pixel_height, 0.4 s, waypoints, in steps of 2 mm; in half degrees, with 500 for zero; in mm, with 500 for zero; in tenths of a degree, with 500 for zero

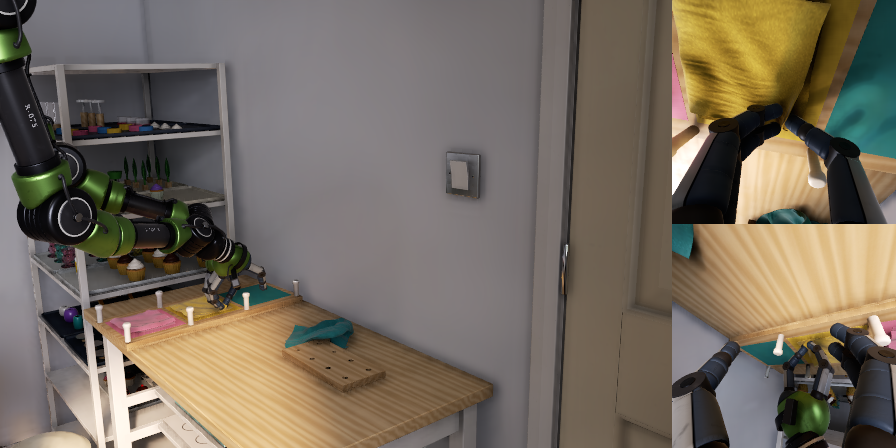R -250 504 1560, 4 85 52, -95 20 -25, 100, tips 0 -59 146, 12 58 147, -12 58 147. L -314 567 1669, -5 100 -5, 72 7 69, 3, tips 0 10 144, 12 -10 146, -12 -10 145. Base. Camera 1383, -1 21 98, 100 3 0

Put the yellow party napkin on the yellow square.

R239291439500500500501t500500500i500500500m500501500 L221302407500500500497t500495499i500504499m500505500 B500500500
